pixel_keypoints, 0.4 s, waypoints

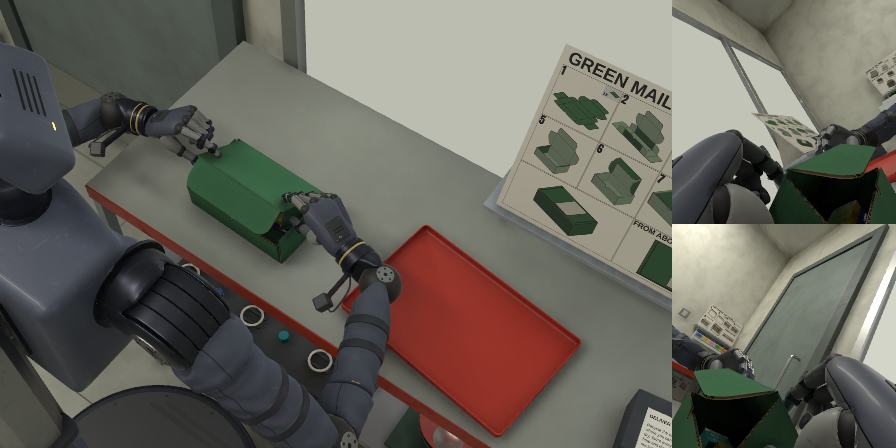R -81 -24 1544, -59 -24 77, -28 -83 -48, 18, tips 15 24 124, 15 70 125, 6 43 70, -10 41 62, -21 40 56. L -236 -123 1610, 76 62 19, -49 35 80, 22, tips 16 -21 124, 16 -73 125, 6 -43 75, -10 -40 66, -21 -39 60. Base. Camera 1370, 1 -56 -83

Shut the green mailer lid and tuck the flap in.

R493503501457489500451467502t500502500i501497500m500500497r500501497l500500499 L324339500371406499378394501t499498500i499500500m500500499r499500500l500500499 B500500500
